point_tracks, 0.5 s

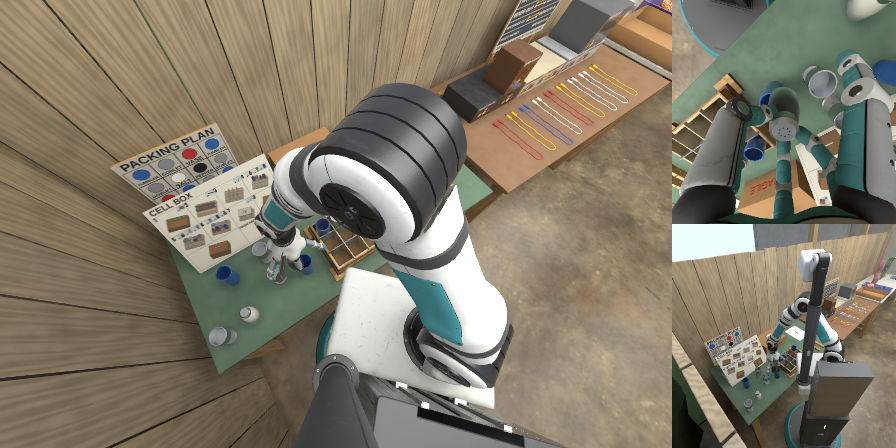R -137 99 799, 0 43 90, -55 -75 36, 27, tips 0 -26 146, 89 -29 145, 12 17 147, -11 15 146, -97 -31 142. Base. Camera 965, 0 -43 -90
0: (284.5, 240.3, 0.690)
1: (295.0, 260.7, 0.790)
2: (287.6, 248.6, 0.807)
3: (0.000, -0.026, 0.146)
4: (0.089, -0.029, 0.145)
5: (0.012, 0.017, 0.147)
6: (-0.011, 0.015, 0.146)
7: (-0.097, -0.031, 0.142)
base: (0.000, 0.000, 0.000)

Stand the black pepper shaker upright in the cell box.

0: (317.9, 216.3, 0.724)
1: (322.7, 236.7, 0.827)
2: (317.4, 229.0, 0.838)
3: (0.000, -0.014, 0.141)
4: (0.090, -0.029, 0.145)
5: (0.005, 0.006, 0.140)
6: (-0.005, 0.007, 0.142)
7: (-0.096, -0.032, 0.142)
